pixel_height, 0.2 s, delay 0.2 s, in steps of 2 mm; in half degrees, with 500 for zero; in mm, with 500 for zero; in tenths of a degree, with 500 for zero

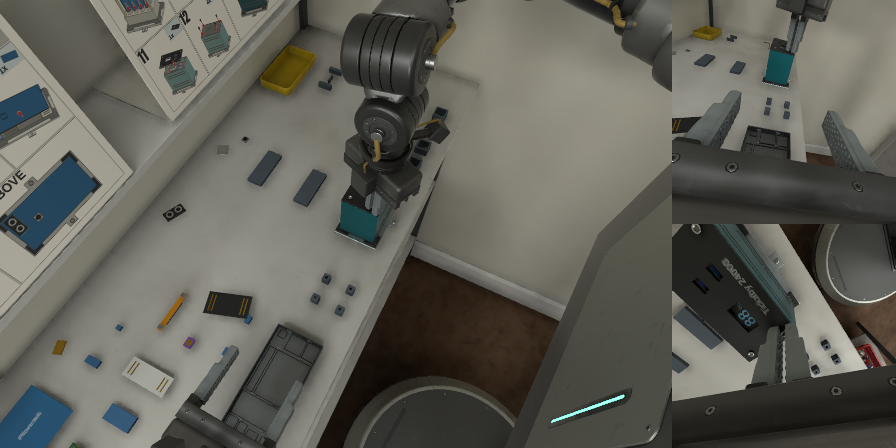R 76 618 404, 0 100 1, 64 1 -77, 5. L -79 602 137, 45 14 88, 89 0 -46, 84. Base. Camera 1585, 2 86 51, 100 -2 0

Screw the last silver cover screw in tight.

R374203483500571500505 L261373492 B500500500
